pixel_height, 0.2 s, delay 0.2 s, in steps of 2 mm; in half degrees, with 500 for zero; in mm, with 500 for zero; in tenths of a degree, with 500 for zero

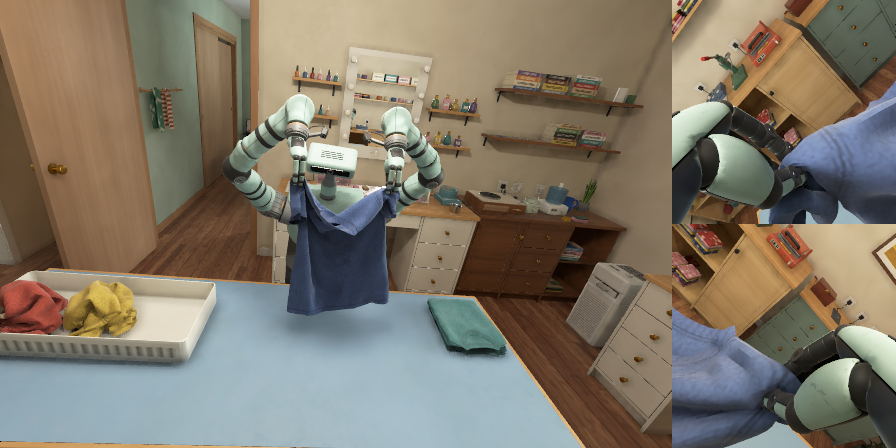R -73 234 774, 1 100 -7, 8 -7 -99, 0, tips 15 38 102, 19 49 106, 5 45 104. L 174 236 792, 1 100 -7, -7 7 99, 0, tips 16 -38 103, 19 -49 105, 3 -40 103. Base. Camera 1514, 5 41 91, 99 -11 0

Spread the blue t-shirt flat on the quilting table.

R298172651498500500500t503531478i497471484m500489494 L390181650499501500500t503467477i497527485m502508495
